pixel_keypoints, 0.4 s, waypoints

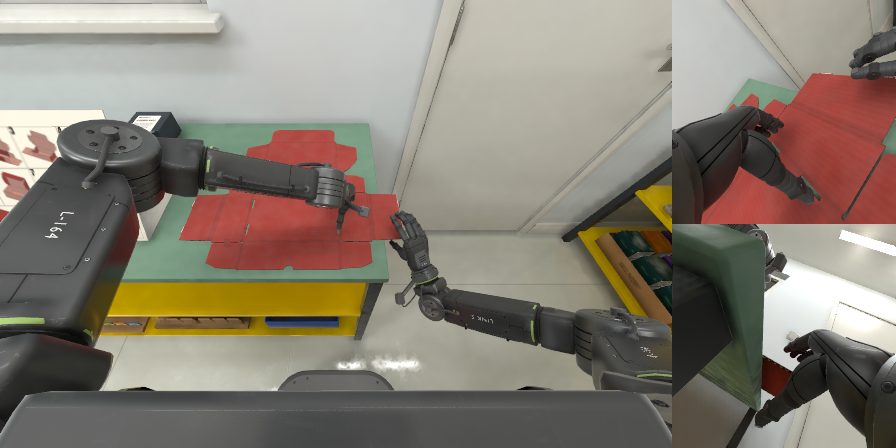R 150 18 653, -42 -60 68, -9 -72 -69, 81, tips 13 -10 103, 18 88 105, 3 89 105, -11 89 102, -24 87 86. L 24 -34 653, 0 58 81, -34 77 -55, 81, tips 13 11 103, 18 -89 104, 3 -90 105, -11 -90 102, -24 -88 86. Base. Head 0 54. Camera 1305, 0 -58 -81

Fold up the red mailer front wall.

R586557500555526494558491507t500509501i500491501m500491500r500491500l500494503 L510429500t499500500m500500500 B500500500 E500500
